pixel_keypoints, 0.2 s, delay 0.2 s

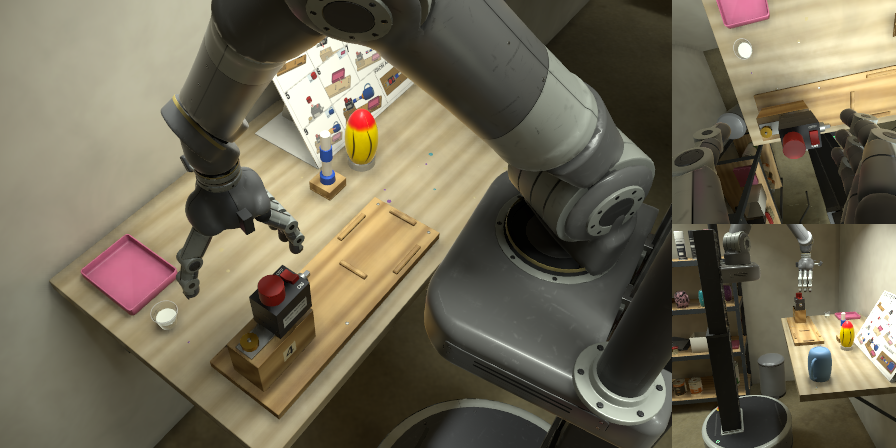R -147 50 1023, 4 64 77, 80 -48 36, 144, tips 0 -85 176, 30 83 178, 0 82 178, -30 82 178. Base. Camera 1056, -3 -64 -77

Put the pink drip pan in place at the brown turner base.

R336435534310553531394476532t500506502i500495501m500495501r500495501 B500500500
